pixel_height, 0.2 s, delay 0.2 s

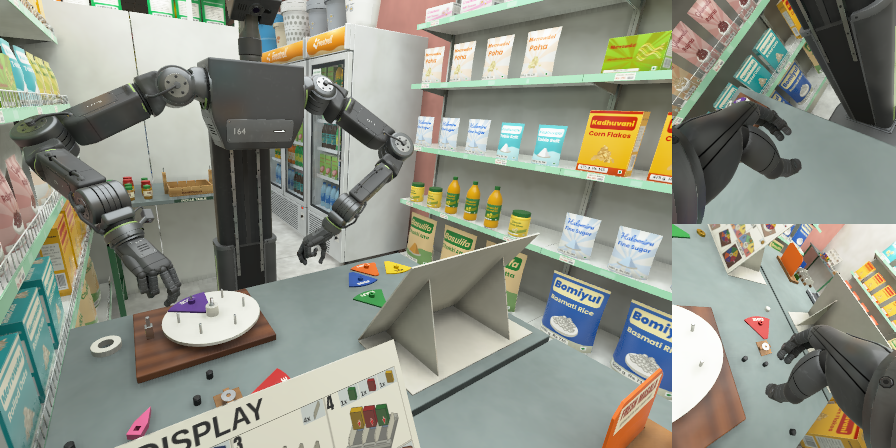R -326 352 577, 0 100 0, 91 0 -42, 38, tips 13 14 104, 20 64 105, 6 65 105, -9 34 55, -18 33 50. L -58 455 980, -1 100 -1, 99 1 13, 35, tips 12 -16 104, 20 -63 106, 6 -63 105, -8 -34 56, -18 -32 50. Base. Camera 540, 1 32 95, 100 -3 0

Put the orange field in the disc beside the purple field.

R159295188500500500501t500500500i500499500m500499500r500500499l500500500 L343257065500508500501t500500500i500500500m500500500r500500500l500500500 B500500500
